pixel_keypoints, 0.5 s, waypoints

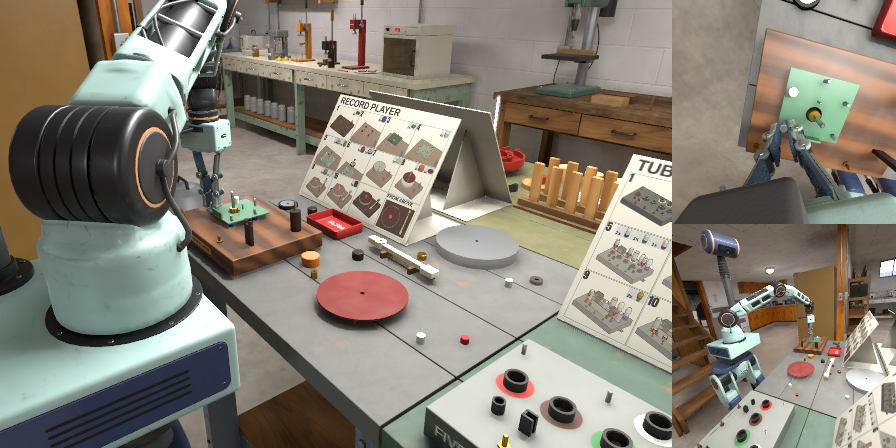R -288 -59 1148, 0 92 40, 93 15 -34, 13. Base. Camera 487, 0 -92 -40

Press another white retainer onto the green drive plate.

R371385500368458502385462497 B500500500
